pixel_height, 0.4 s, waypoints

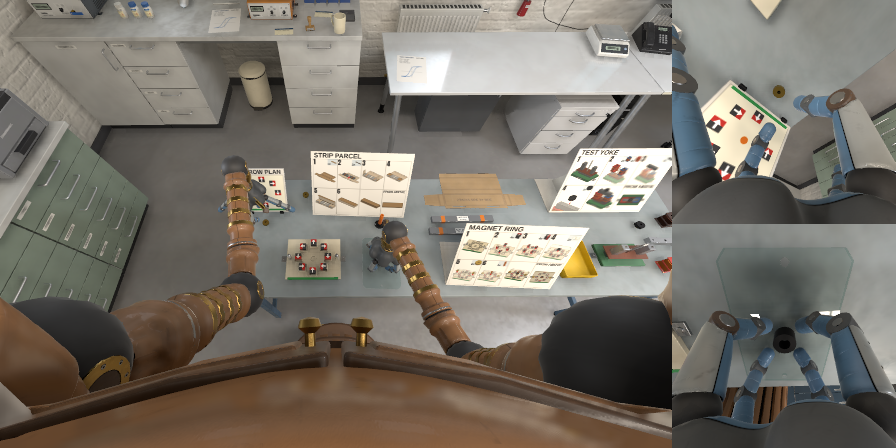R 190 1080 371, 0 100 1, 68 1 -73, 51, tips 0 -36 179, 35 0 179, 0 35 179, -35 0 179. L -323 971 546, 0 100 0, 0 0 -100, 45, tips 0 32 178, 146 0 158, 0 -32 179, -146 0 157. Base. Head 0 63. Camera 1105, 0 89 45, 100 0 0

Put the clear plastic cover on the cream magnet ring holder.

R380260025500500500474t500514500i488500500m500488500r512500500 L257211134500500500501t500500500i499500500m500500500r500500501 B500500500
